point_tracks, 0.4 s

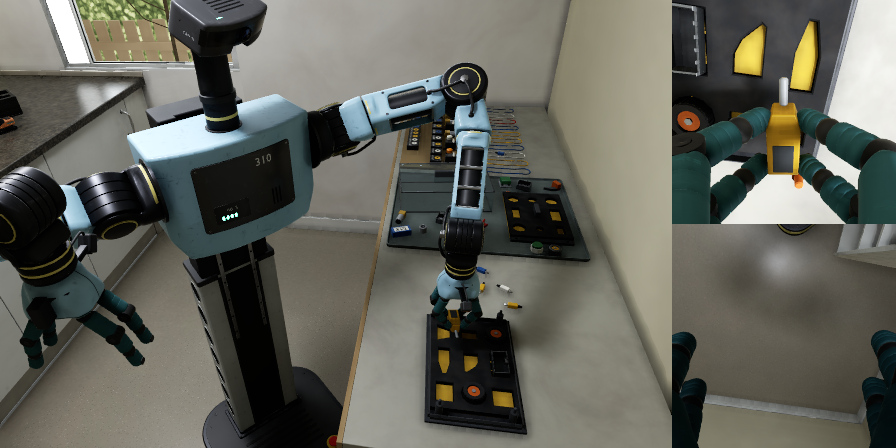R -323 162 632, 5 81 58, 100 -4 -3, 112, tips 19 -66 131, 19 66 131, -19 66 131, -19 -66 131. L 256 202 1040, 6 81 58, -100 3 6, 14, tips 18 15 130, 19 -15 131, -19 -16 131, -19 16 131. Base. Camera 881, -5 -82 -58
0: (55.0, 277.9, 0.563)
1: (41.4, 347.4, 0.634)
2: (139.4, 344.8, 0.630)
3: (0.019, -0.066, 0.131)
4: (0.019, 0.066, 0.131)
5: (-0.019, 0.066, 0.131)
6: (-0.019, -0.066, 0.131)
10: (458.1, 275.1, 0.970)
11: (445.1, 316.5, 1.041)
12: (461.1, 316.3, 1.039)
13: (0.018, 0.015, 0.130)
14: (0.019, -0.015, 0.131)
15: (-0.019, -0.016, 0.131)
16: (-0.019, 0.016, 0.131)
base: (0.000, 0.000, 0.000)

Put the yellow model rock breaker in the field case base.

0: (54.4, 277.7, 0.563)
1: (41.0, 347.3, 0.634)
2: (139.0, 344.5, 0.630)
10: (449.3, 299.7, 0.964)
11: (439.8, 339.9, 1.034)
12: (449.3, 340.8, 1.030)
13: (0.018, 0.005, 0.126)
14: (0.019, 0.001, 0.123)
15: (-0.019, 0.002, 0.123)
16: (-0.019, -0.002, 0.123)
